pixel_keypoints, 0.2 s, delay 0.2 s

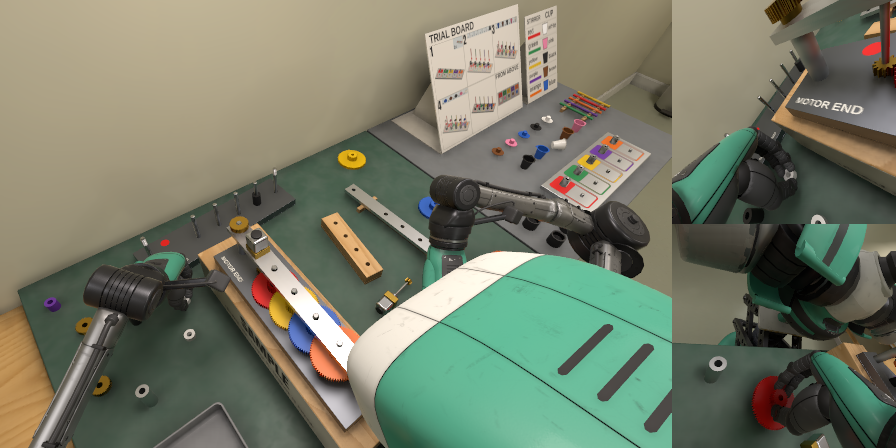R 186 157 665, -8 65 75, 1 76 -65, 16, tips 15 31 125, 24 62 126, 6 61 125, -10 40 59, -21 39 54. L -267 128 651, -8 65 75, 19 75 -63, 7, tips 17 -33 124, 23 -54 124, 5 -55 125, -10 -40 61, -21 -39 55. Base. Camera 621, 8 -66 -75

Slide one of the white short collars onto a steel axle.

R628567482604617477607633491t501512497i499494498m500495498r500501498l500501498 L327540485345610490345595484t498493498i499502499m500505497r500499497l500499497 B500500500
